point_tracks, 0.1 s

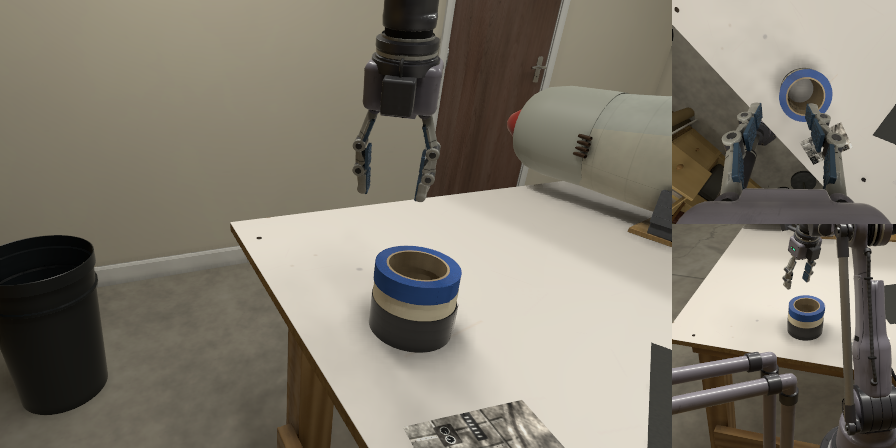R 70 -51 527, -2 82 58, 97 16 -20, 58. Camera 368, 6 -91 -40
0: (402.1, 82.8, 0.458)
1: (360.7, 176.8, 0.535)
2: (423.7, 185.5, 0.520)

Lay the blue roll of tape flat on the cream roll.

done
